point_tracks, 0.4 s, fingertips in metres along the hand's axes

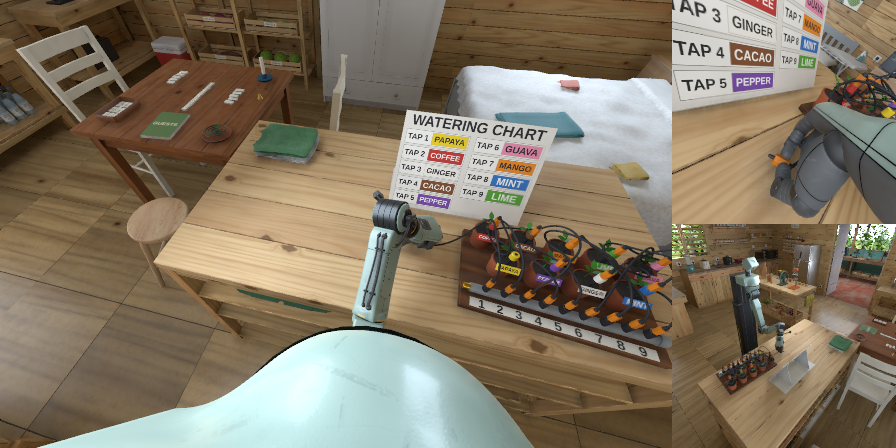R 236 55 825, -1 51 86, 97 -22 14, 0, tips 23 41 128, 25 67 130, 8 54 76, -14 51 68. Base. Camera 1522, 0 -61 -79
0: (423.5, 220.7, 0.721)
1: (409.0, 241.6, 0.823)
2: (415.2, 240.1, 0.826)
3 thumb: (0.023, 0.041, 0.128)
4 index: (0.025, 0.067, 0.130)
5 middle: (0.008, 0.054, 0.076)
6 ring: (-0.014, 0.051, 0.068)
base: (0.000, 0.000, 0.000)

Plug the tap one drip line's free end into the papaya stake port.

0: (424.4, 219.1, 0.717)
1: (409.8, 240.4, 0.819)
2: (415.9, 238.9, 0.822)
3 thumb: (0.023, 0.052, 0.123)
4 index: (0.027, 0.056, 0.124)
5 middle: (0.008, 0.053, 0.077)
6 ring: (-0.014, 0.051, 0.067)
